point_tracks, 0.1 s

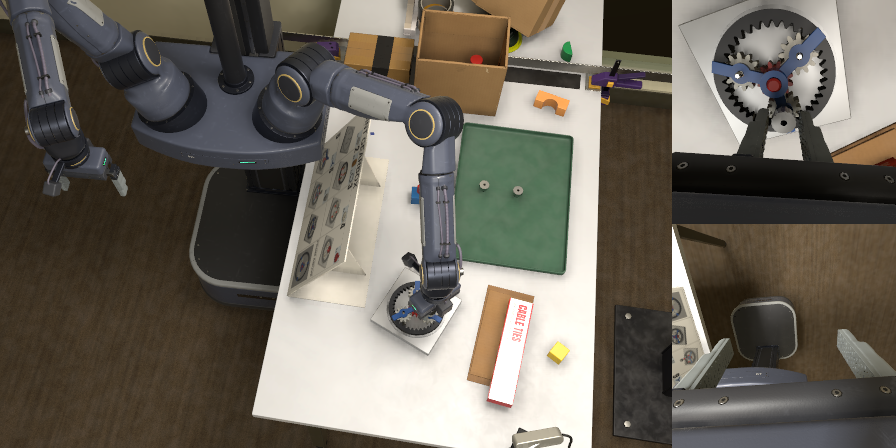R -484 -75 1570, 4 44 90, -99 -10 9, 110. L 220 200 1820, 3 44 90, 82 -53 23, 31. Base. Camera 1792, -4 -44 -90
0: (72.4, 154.0, 1.462)
1: (124.1, 188.3, 1.564)
2: (61.4, 182.3, 1.576)
10: (434.5, 290.2, 1.712)
11: (438.7, 303.1, 1.826)
12: (421.3, 315.2, 1.814)
base: (0.000, 0.000, 0.000)

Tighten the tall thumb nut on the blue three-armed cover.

0: (72.3, 153.9, 1.463)
1: (124.0, 188.3, 1.564)
2: (61.3, 182.3, 1.576)
10: (434.5, 290.2, 1.712)
11: (437.0, 301.4, 1.828)
12: (423.0, 316.9, 1.812)
